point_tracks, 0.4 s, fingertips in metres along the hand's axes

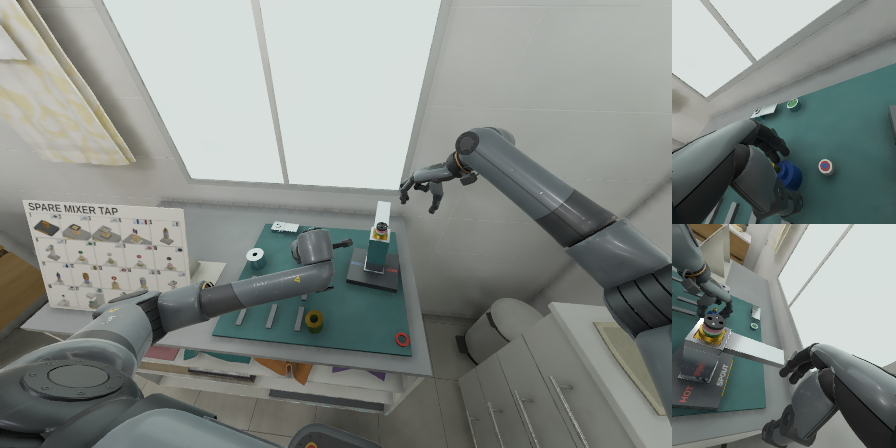R 239 -60 650, 0 74 68, -78 -42 46, 65, tips 17 6 123, 27 87 125, 6 88 124, -13 41 67. L -83 124 700, 0 74 68, 50 59 -64, 51, tips 17 -13 124, 27 -81 125, 6 -80 124, -13 -40 66. Base. Head 15 43. Camera 600, 0 -74 -68
0: (429.1, 164.7, 0.568)
1: (431.7, 208.2, 0.630)
2: (403.9, 197.0, 0.669)
3 thumb: (0.017, 0.006, 0.123)
4 index: (0.027, 0.087, 0.125)
5 middle: (0.006, 0.088, 0.124)
6 ring: (-0.013, 0.041, 0.067)
10: (304.9, 235.8, 0.619)
11: (313.3, 270.7, 0.677)
12: (303.8, 254.9, 0.723)
13 thumb: (0.017, -0.013, 0.124)
14 index: (0.027, -0.081, 0.125)
15 middle: (0.006, -0.080, 0.124)
16 ring: (-0.013, -0.040, 0.066)
base: (0.000, 0.000, 0.000)
head: (0.258, 0.743)

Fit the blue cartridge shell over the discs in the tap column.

0: (429.1, 164.6, 0.568)
1: (431.7, 208.2, 0.630)
2: (403.9, 196.9, 0.669)
3 thumb: (0.017, 0.006, 0.124)
6 ring: (-0.013, 0.041, 0.066)
10: (304.8, 235.7, 0.619)
11: (312.6, 269.7, 0.680)
12: (304.2, 255.7, 0.720)
13 thumb: (0.017, -0.018, 0.124)
14 index: (0.027, -0.076, 0.125)
15 middle: (0.006, -0.076, 0.124)
16 ring: (-0.013, -0.040, 0.067)
